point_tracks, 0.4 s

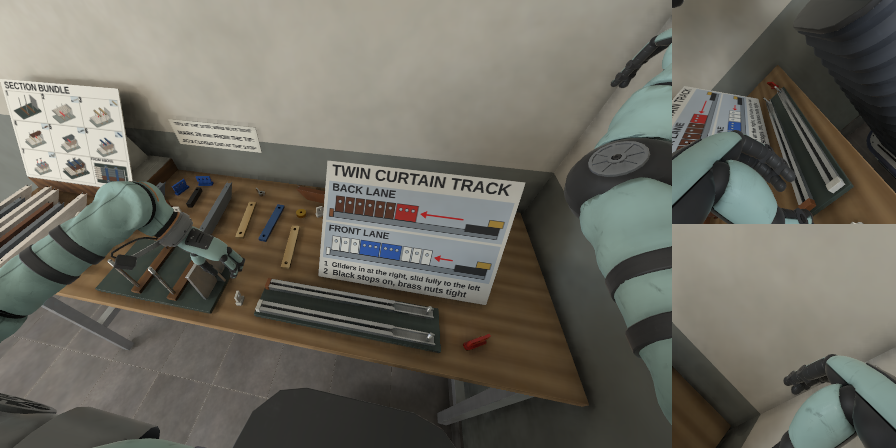R 479 -210 425, 1 66 75, 20 -73 65, 81, tips 13 -10 103, 18 89 104, 3 89 105. L -232 99 550, 1 66 75, -100 -3 4, 28, tips 13 -19 105, 18 -59 105, 4 -60 105. Base. Head 12 46. Camera 624, -1 -66 -75
0: (714.5, -6.7, 0.335)
1: (653.2, 105.8, 0.392)
2: (619.4, 79.6, 0.458)
3: (0.013, -0.010, 0.103)
4: (0.018, 0.089, 0.104)
5: (0.003, 0.089, 0.105)
10: (200.1, 234.1, 0.460)
11: (211.3, 270.5, 0.551)
12: (234.0, 271.3, 0.549)
13: (0.013, -0.019, 0.105)
14: (0.018, -0.059, 0.105)
15: (0.004, -0.060, 0.105)
base: (0.000, 0.000, 0.000)
head: (0.201, 0.801)

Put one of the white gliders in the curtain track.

0: (715.3, -7.0, 0.335)
1: (653.7, 105.7, 0.392)
2: (619.8, 79.5, 0.457)
10: (201.7, 236.0, 0.463)
11: (212.7, 271.7, 0.554)
12: (235.2, 273.1, 0.551)
13: (0.012, -0.019, 0.105)
14: (0.018, -0.060, 0.105)
15: (0.004, -0.059, 0.105)
head: (0.204, 0.799)
